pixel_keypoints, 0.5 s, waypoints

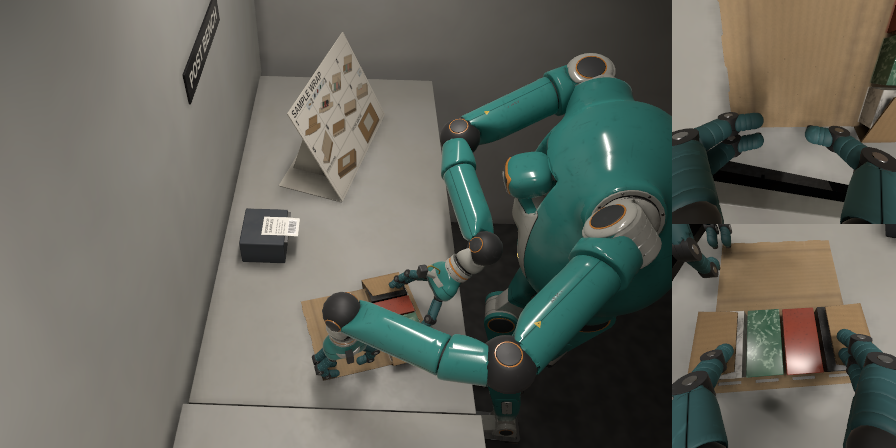R 161 191 1304, -64 60 49, -24 -75 62, 117, tips 0 -67 146, 12 66 147, -12 70 147. L 25 306 1229, 6 62 78, 96 -24 12, 40, tips 0 30 129, 12 -28 131, -12 -28 130. Base. Camera 1141, 1 -67 -74

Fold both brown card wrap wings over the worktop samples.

R607579498579659501561588497t500500500i500500501m500499500 L555688501563718503539727503t500500500i500501500m500500500 B500500500
